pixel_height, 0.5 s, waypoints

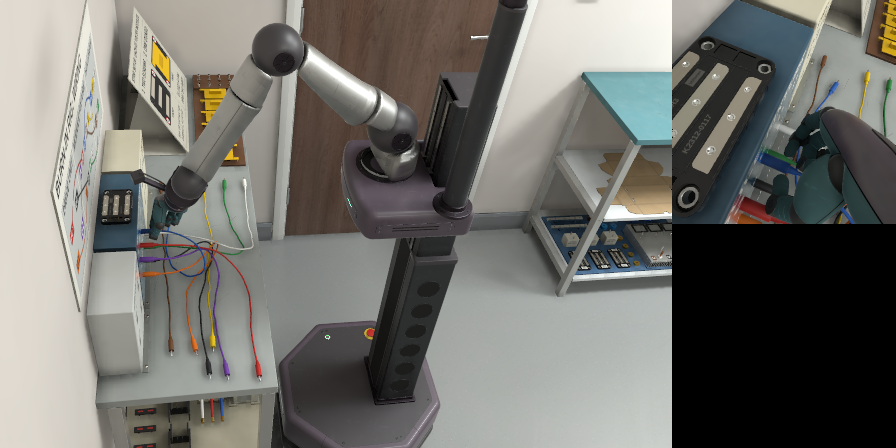R -314 1168 1162, -33 89 -31, -19 26 95, 11, tips 17 29 106, 18 65 107, 6 43 72, -10 40 62, -21 40 57. Base. Camera 1295, 7 68 73, 99 -11 0

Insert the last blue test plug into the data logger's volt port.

R155228137504495499501t499499500i500500500m500500502r500500504l500499502 B500500500
